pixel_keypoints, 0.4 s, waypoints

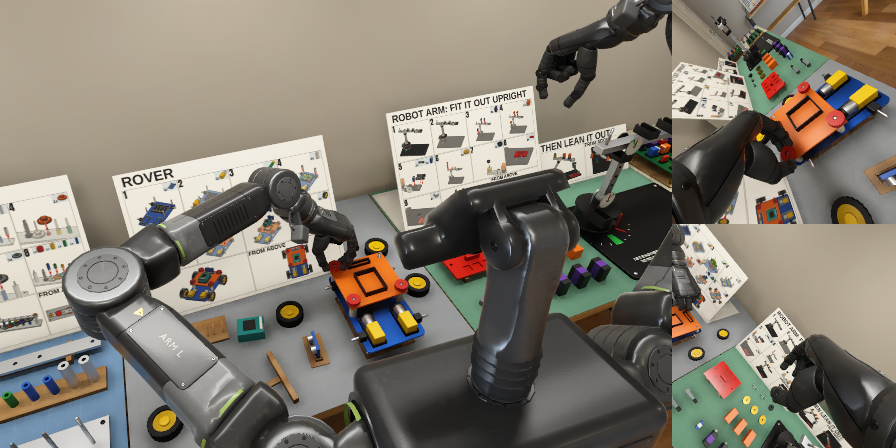R 386 -224 813, -1 77 64, -67 -48 57, 17, tips 15 24 124, 15 69 126, 6 44 74, -10 40 66, -21 40 59. L -3 79 928, -1 77 64, -95 18 -24, 17, tips 16 -30 125, 24 -62 125, 7 -62 125, -10 -43 56, -22 -42 51. Base. Camera 758, 0 -77 -64

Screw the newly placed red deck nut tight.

R742201500729313498707301502t500500501i500499500m500500500r500500500l500500501 L498487499493555507503560491t499486496i499506498m500504499r500500500l501501501 B500500500
